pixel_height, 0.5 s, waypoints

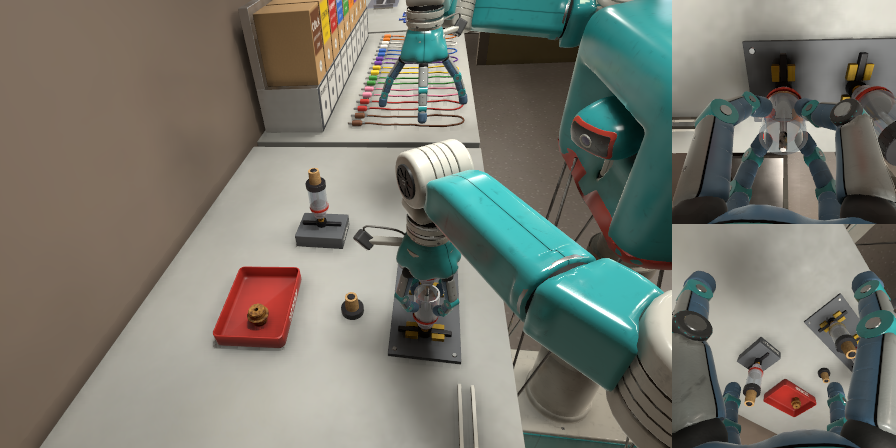R 129 308 726, 0 100 0, -16 0 -99, 126, tips 0 -73 123, 72 0 123, 0 72 123, -72 0 123. L 85 470 395, 0 100 0, -54 0 84, 32, tips 0 21 123, 22 0 123, 0 -24 123, -23 0 123. Base. Camera 564, -6 63 78, 99 10 0

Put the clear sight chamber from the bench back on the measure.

R421099256 L424298091500500500505t500502500i503500500m500496500r496500500 B500500500
